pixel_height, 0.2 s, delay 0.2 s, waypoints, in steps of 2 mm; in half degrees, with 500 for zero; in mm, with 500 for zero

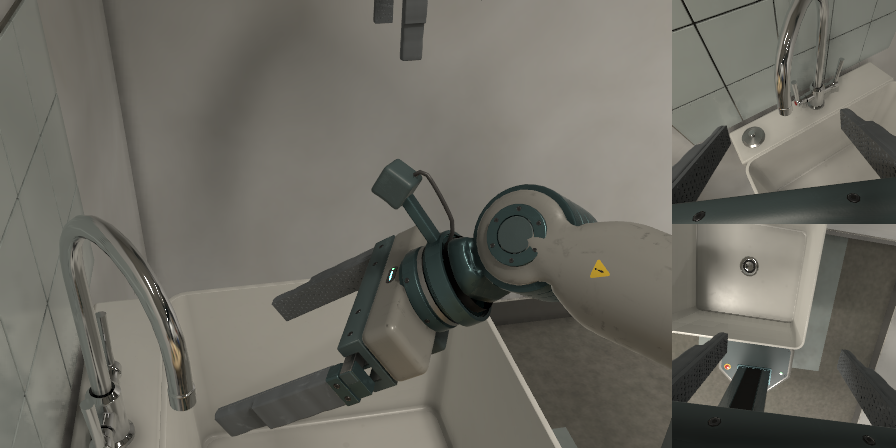R 74 281 868, 0 100 0, -17 0 98, 128. L -60 433 458, -77 60 22, 25 -3 97, 128. Camera 1577, 0 54 84, 100 0 0

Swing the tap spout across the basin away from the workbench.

R395029648500500500500 L247359569501505514500
